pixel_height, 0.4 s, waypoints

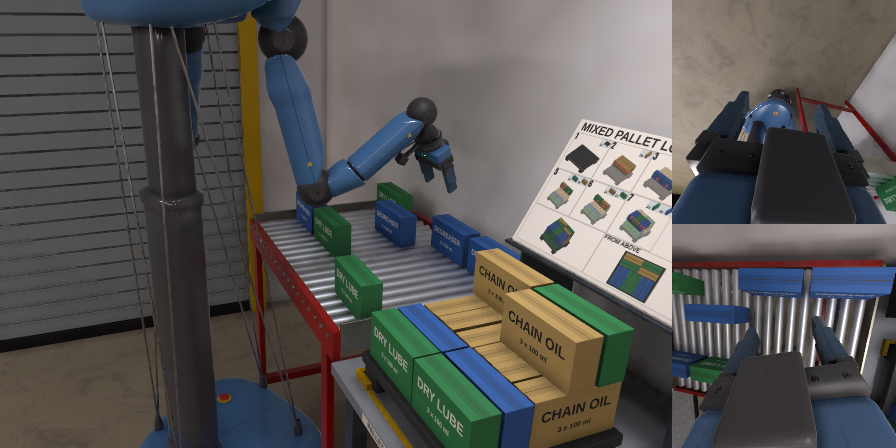R 284 423 1502, 32 88 35, 57 11 -81, 76. L -612 532 2132, 0 100 0, 91 0 42, 94. Base. Camera 687, 0 34 94, 100 -1 0

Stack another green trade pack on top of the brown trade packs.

R424168260497454497500 L172161155 B500500500
